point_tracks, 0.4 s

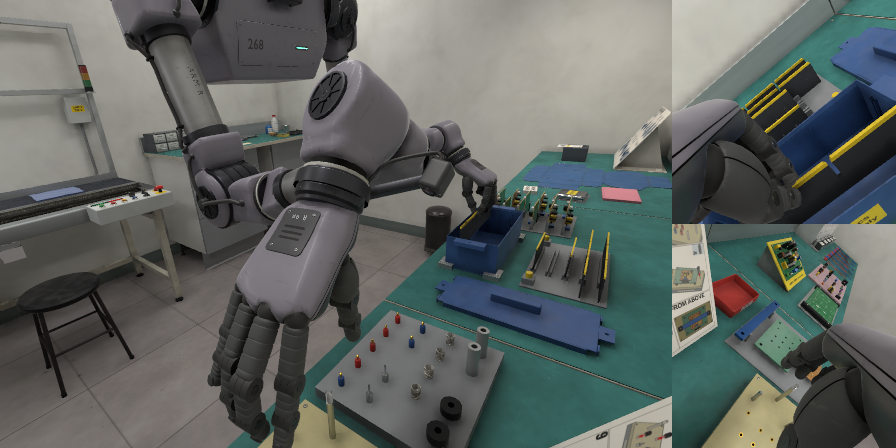R -15 123 278, 6 93 36, -53 34 -78, 96, tips 15 -12 123, 26 105 124, 5 106 125, -16 106 122, -40 102 103. L 378 -36 893, 10 94 32, -74 -15 66, 0, tips 15 -41 124, 21 -53 125, 5 -52 125, -12 -43 56, -28 -40 51. Base. Camera 427, -6 -93 -36
0: (303.5, 238.6, 0.235)
1: (351.2, 329.7, 0.324)
2: (269.6, 426.8, 0.233)
3: (0.015, -0.012, 0.123)
4: (0.026, 0.105, 0.124)
5: (0.005, 0.106, 0.125)
6: (-0.016, 0.106, 0.122)
7: (-0.040, 0.102, 0.103)
10: (478.4, 164.7, 0.855)
11: (472.8, 209.1, 0.900)
12: (480.4, 210.0, 0.886)
13: (0.015, -0.041, 0.124)
14: (0.021, -0.053, 0.125)
15: (0.005, -0.052, 0.125)
16: (-0.012, -0.043, 0.056)
17: (-0.028, -0.040, 0.051)
base: (0.000, 0.000, 0.000)

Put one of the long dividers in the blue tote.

0: (303.4, 238.5, 0.235)
1: (351.1, 329.7, 0.324)
2: (269.4, 426.9, 0.233)
10: (478.0, 172.2, 0.861)
11: (472.4, 216.0, 0.906)
12: (480.0, 217.0, 0.893)
13: (0.021, -0.075, 0.106)
14: (0.019, -0.033, 0.115)
15: (0.005, -0.035, 0.114)
16: (-0.012, -0.042, 0.056)
17: (-0.027, -0.039, 0.051)
